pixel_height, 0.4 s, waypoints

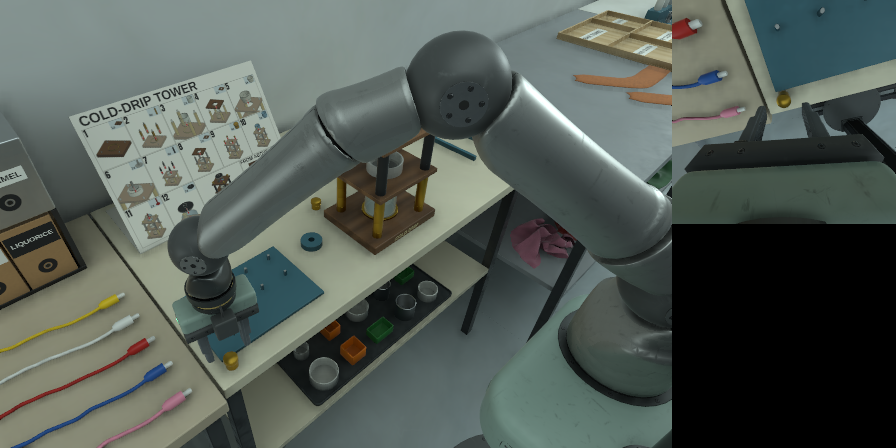R -172 629 416, 0 100 0, 86 0 51, 51. Base. Camera 690, 0 66 75, 100 -1 0

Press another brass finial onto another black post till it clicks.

R226345057500500500500
